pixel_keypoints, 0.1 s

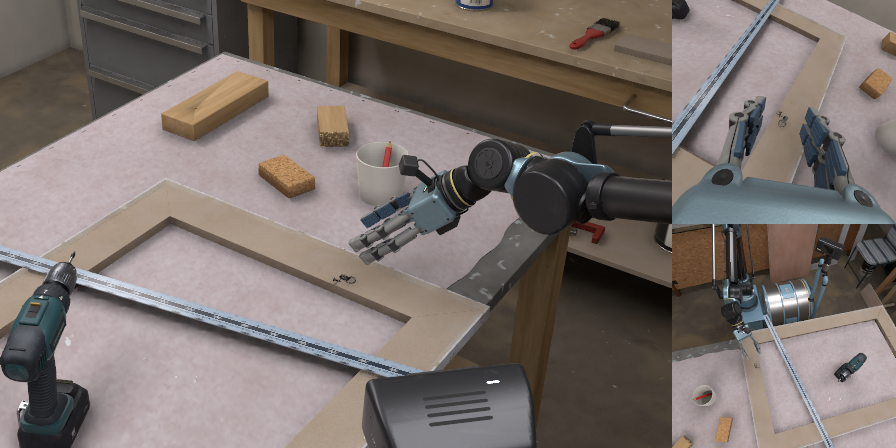R 59 19 1633, -74 41 53, 28 -53 80, 60. Camera 1044, 1 -83 -55

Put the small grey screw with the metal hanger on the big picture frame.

R601464495536532495548492496
